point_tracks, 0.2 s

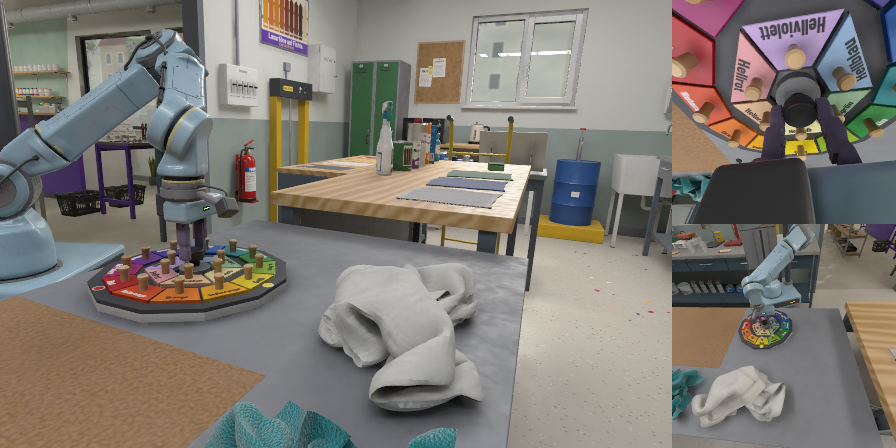R -241 45 697, -3 97 23, 31 -21 93, 31. Base. Camera 268, 3 -97 -23
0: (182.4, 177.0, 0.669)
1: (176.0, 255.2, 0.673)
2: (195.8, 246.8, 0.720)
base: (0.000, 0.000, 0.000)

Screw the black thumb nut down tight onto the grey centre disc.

0: (182.4, 177.6, 0.670)
1: (173.4, 257.0, 0.667)
2: (198.2, 246.4, 0.727)
base: (0.000, 0.000, -0.001)
